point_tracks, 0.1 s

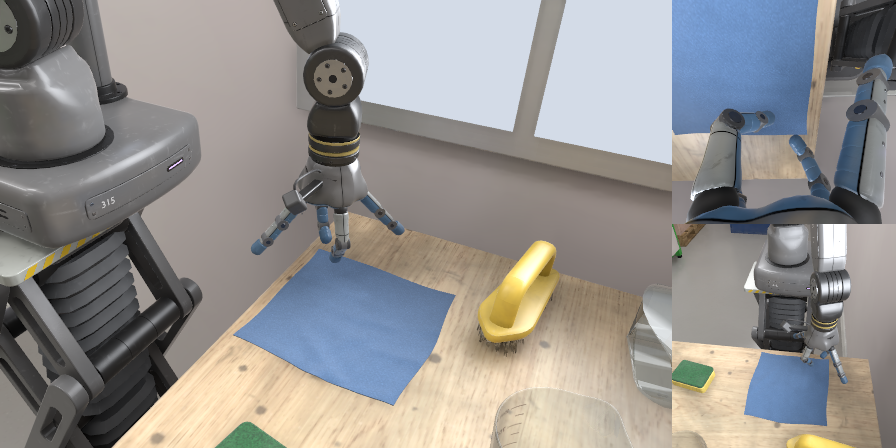R -8 26 726, -4 84 54, -29 -53 80, 27, tips 0 -22 121, 94 0 111, 0 18 120, -94 0 111. Camera 455, 3 -84 -54
0: (332.4, 159.5, 0.662)
1: (334.3, 253.9, 0.708)
2: (324.2, 233.7, 0.745)
3: (0.000, -0.022, 0.121)
4: (0.094, 0.000, 0.111)
5: (0.000, 0.018, 0.120)
6: (-0.094, 0.000, 0.111)

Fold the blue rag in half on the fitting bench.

0: (332.8, 160.0, 0.661)
1: (336.1, 257.2, 0.702)
2: (323.3, 231.6, 0.750)
3: (0.000, -0.026, 0.123)
4: (0.097, 0.000, 0.107)
5: (0.000, 0.027, 0.123)
6: (-0.097, 0.000, 0.108)
